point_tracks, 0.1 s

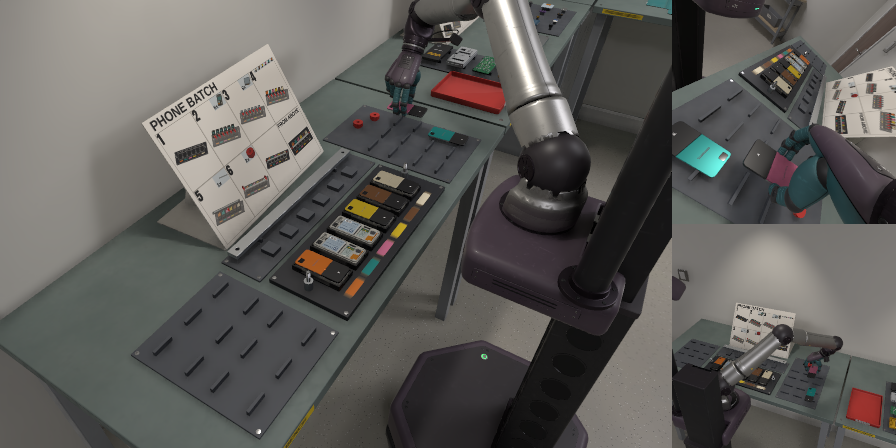R 187 -317 1361, 2 70 71, -49 63 -60, 40, tips 15 19 124, 24 74 125, 7 75 125, -10 42 56, -22 42 51. Camera 737, 0 -75 -67
0: (407.9, 63.8, 1.276)
1: (409.0, 99.8, 1.379)
2: (399.8, 110.7, 1.343)
3: (0.015, 0.019, 0.124)
4: (0.024, 0.074, 0.125)
5: (0.007, 0.075, 0.125)
6: (-0.010, 0.042, 0.056)
7: (-0.022, 0.042, 0.051)

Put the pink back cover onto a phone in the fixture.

0: (403.5, 72.3, 1.237)
1: (403.4, 110.3, 1.336)
2: (396.1, 118.8, 1.307)
3: (0.016, 0.031, 0.122)
4: (0.023, 0.068, 0.124)
5: (0.006, 0.068, 0.123)
6: (-0.010, 0.043, 0.056)
7: (-0.021, 0.041, 0.051)
